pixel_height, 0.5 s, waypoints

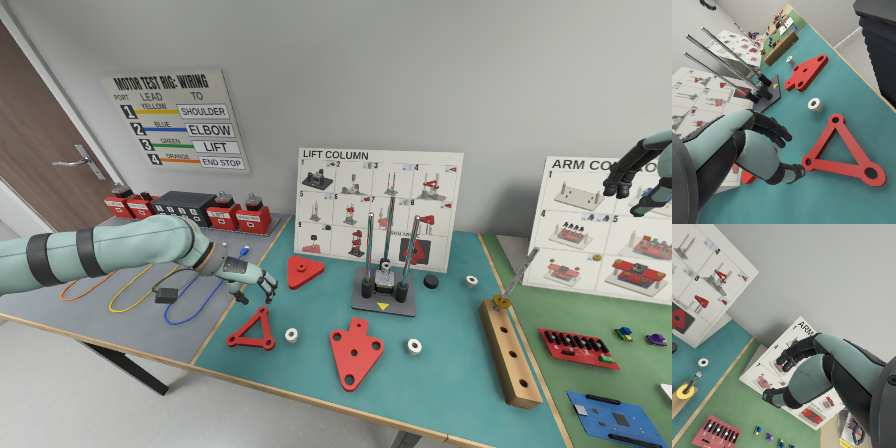R 387 171 262, -1 100 0, 35 0 94, 35, tips 13 15 105, 20 63 105, 6 63 105. L -187 405 286, 0 100 0, -99 0 -16, 35, tips 12 -16 105, 20 -63 106, 5 -63 106. Base. Camera 465, -3 60 80, 100 5 0

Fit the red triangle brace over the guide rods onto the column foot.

R628197294500500500499t500500500i500500500m500500500 L260310012499500500499t500500500i500500500m500500500 B500500500
